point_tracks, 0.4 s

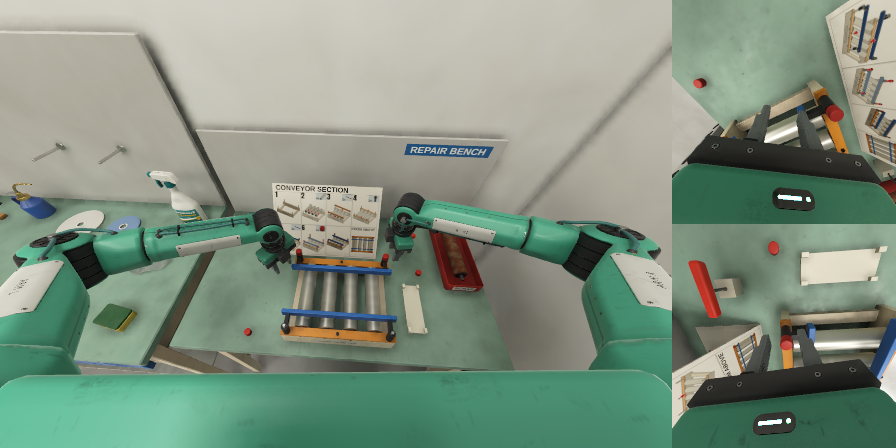R 199 95 769, -1 65 76, 5 76 -65, 40. L -178 138 749, 1 64 77, 67 -57 47, 40. Base. Camera 1674, 0 -65 -76
0: (401.0, 228.6, 0.677)
1: (391.1, 243.5, 0.788)
2: (394.9, 258.2, 0.749)
10: (273.8, 243.8, 0.657)
11: (288.5, 258.5, 0.763)
12: (274.5, 270.3, 0.734)
base: (0.000, 0.000, 0.000)

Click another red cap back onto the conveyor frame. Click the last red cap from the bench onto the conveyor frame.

0: (416.6, 240.0, 0.725)
1: (402.7, 253.0, 0.834)
2: (412.0, 266.3, 0.798)
10: (255.7, 273.2, 0.646)
11: (274.0, 285.1, 0.749)
12: (257.6, 296.1, 0.726)
